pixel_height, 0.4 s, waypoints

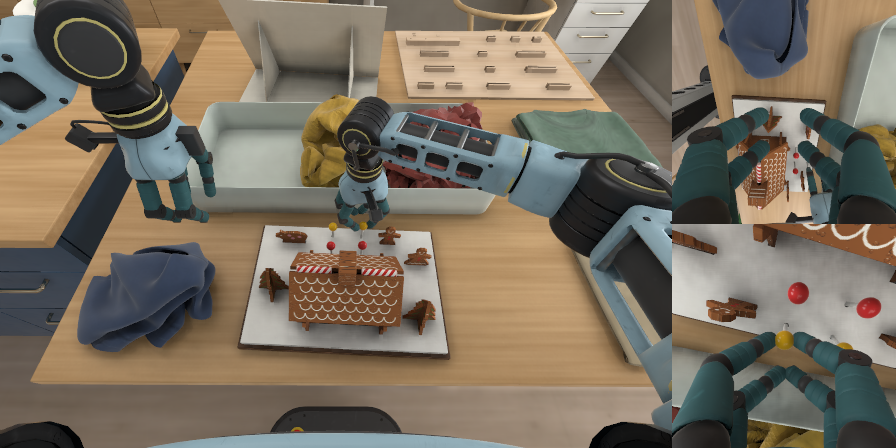R 51 512 372, 3 100 1, -98 3 -21, 12, tips 19 -14 131, 19 15 131, -19 8 128, -19 -5 128. L -201 341 275, 0 100 0, 0 0 100, 28, tips 18 22 131, 19 -22 131, -19 -22 131, -19 22 131. Base. Head 0 55. Camera 581, 0 82 57, 100 0 0

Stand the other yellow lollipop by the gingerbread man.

R360218062501500500488t500506498i500491497m500497499r500503498 L191201240500500500501t500500500i500500500m500501500r500498500 B500500500
